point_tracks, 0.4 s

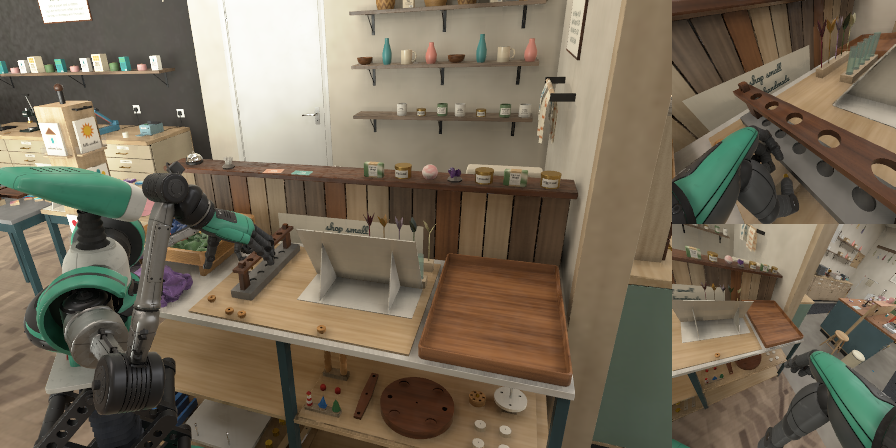R -195 68 922, -4 79 61, 94 -17 28, 96, tips 15 -12 123, 21 106 124, 4 106 125, -13 107 122, -28 104 102. L -338 140 1852, 34 94 8, -72 32 -62, 15, tips 17 -26 106, 18 -68 108, 6 -43 74, -10 -40 66, -22 -39 60. Base. Camera 924, -5 -92 -40
0: (231.1, 208.2, 0.849)
1: (207.2, 262.7, 0.906)
2: (265.7, 251.6, 0.939)
3: (0.015, -0.012, 0.123)
4: (0.021, 0.106, 0.124)
5: (0.004, 0.106, 0.125)
6: (-0.013, 0.107, 0.122)
7: (-0.028, 0.104, 0.102)
10: (239.7, 230.1, 1.842)
11: (246.8, 259.7, 1.841)
12: (254.0, 256.6, 1.862)
13: (0.017, -0.026, 0.106)
14: (0.018, -0.068, 0.108)
15: (0.006, -0.043, 0.074)
16: (-0.010, -0.040, 0.066)
17: (-0.022, -0.039, 0.060)
base: (0.000, 0.000, 0.000)

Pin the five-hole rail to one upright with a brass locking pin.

0: (231.2, 208.3, 0.849)
1: (207.3, 262.7, 0.906)
2: (265.8, 251.6, 0.939)
10: (239.7, 230.0, 1.842)
11: (246.8, 259.7, 1.841)
12: (254.1, 256.5, 1.862)
13: (0.017, -0.025, 0.106)
14: (0.017, -0.067, 0.108)
15: (0.005, -0.043, 0.074)
17: (-0.021, -0.039, 0.060)
